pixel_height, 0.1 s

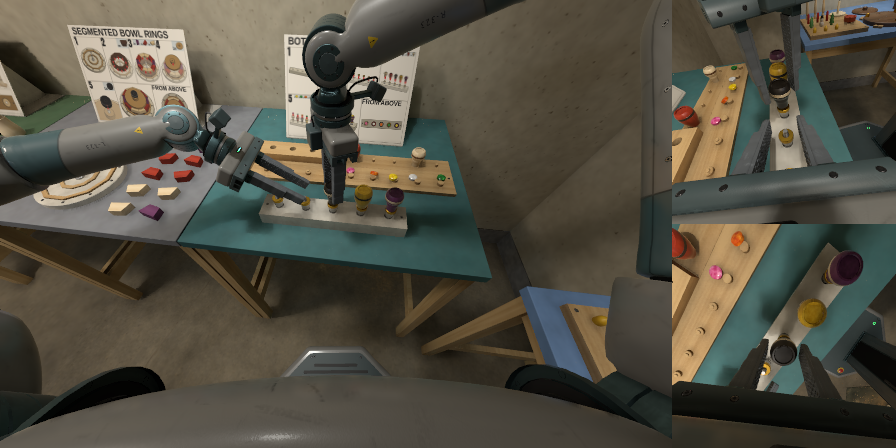R -6 366 369, 0 100 0, 32 0 -95, 50. L -82 379 378, 84 53 -11, -12 0 -99, 42. Base. Camera 470, 0 80 59, 100 0 0

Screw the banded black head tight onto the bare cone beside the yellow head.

R332188106500502500500 L300190092 B500500500
